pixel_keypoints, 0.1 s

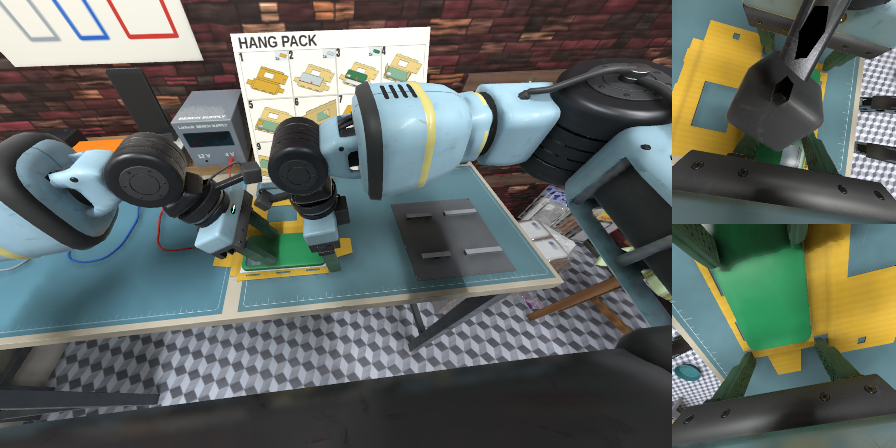R -7 41 437, 18 59 78, -10 -78 62, 82. L -124 40 420, 47 50 72, 11 78 -61, 50. Base. Head -6 52. Camera 383, 0 -62 -79

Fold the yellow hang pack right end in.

R469471502496562501492500493 L379479507432556505434509505 B500500500
